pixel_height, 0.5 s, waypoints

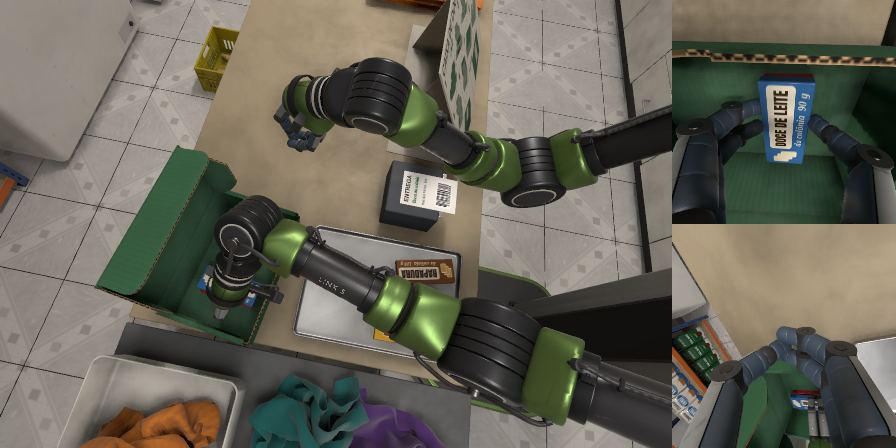R -45 559 369, -27 95 15, 84 30 -46, 0, tips 0 -1 143, 12 2 144, -12 1 145. L -152 688 116, -14 99 9, -39 3 -92, 43, tips 0 32 145, 12 -29 146, -12 -27 146. Base. Camera 727, 5 94 34, 100 -5 0

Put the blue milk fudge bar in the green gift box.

R294136169t500519488i500488494m500485492 L236286038500500500499t500501500i500499500m500499500 B500500500
